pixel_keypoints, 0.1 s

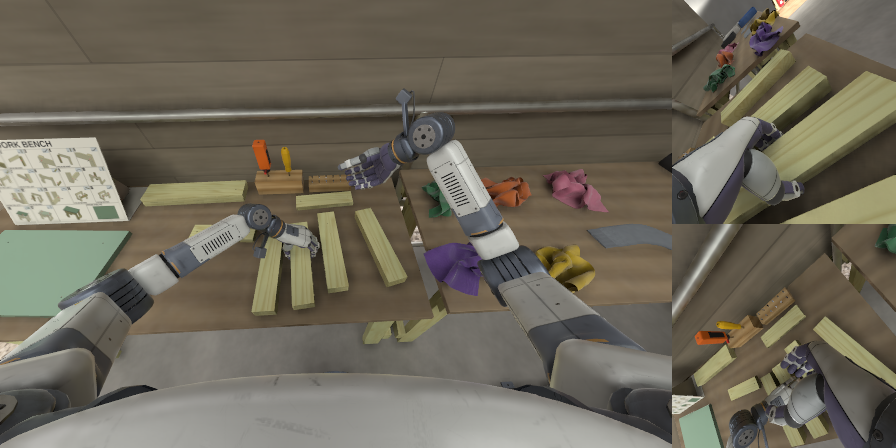R 29 -141 592, -93 25 25, 27 3 96, 59, tips 15 10 125, 21 84 125, 4 84 125, -12 85 122, -28 86 109. L -116 104 760, 0 62 79, -100 7 -6, 57, tips 17 -8 125, 20 -80 125, 4 -80 125, -13 -80 122, -28 -78 109. Base. Head 0 52. Camera 683, 0 -62 -79

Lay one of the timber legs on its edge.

R555397499506412493513425506t500500500i500500500m500500501r500500500 L459507477456541481474539480t502446482i500530492m500516496r501507499l500503500 B500500500 E499500
